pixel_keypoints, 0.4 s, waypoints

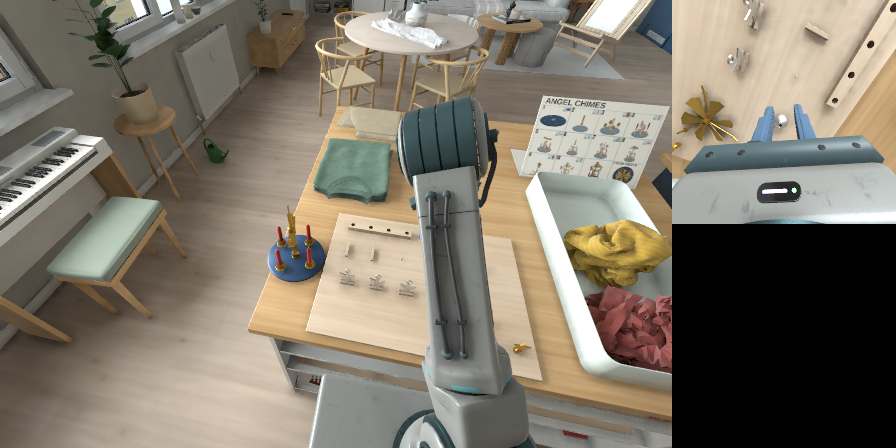R 252 44 840, -13 69 71, -30 -71 64, 28. Base. Head 10 48. Camera 782, 0 -67 -74

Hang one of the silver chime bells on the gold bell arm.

R655505541643556543634537541 B500500500
